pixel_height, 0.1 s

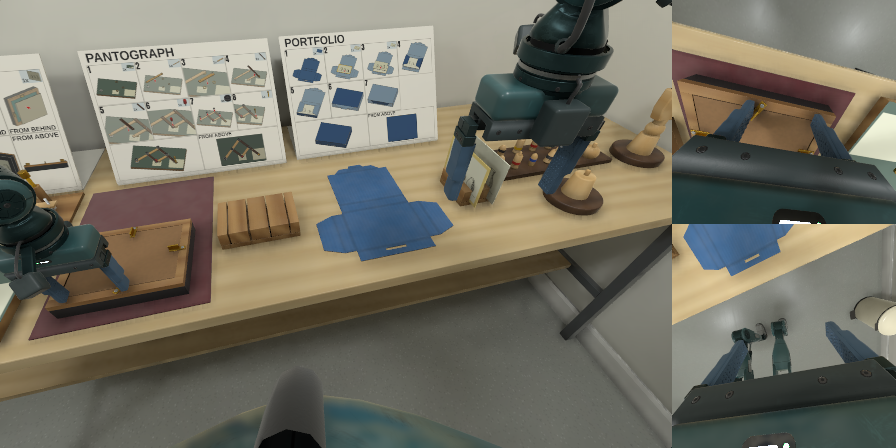R 196 233 303, 0 100 0, 99 0 10, 110. L -396 439 297, -2 100 6, -97 0 -25, 80. Base. Camera 489, 0 70 71, 100 0 0

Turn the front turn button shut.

R501184256 L086286050500500500499 B500500500
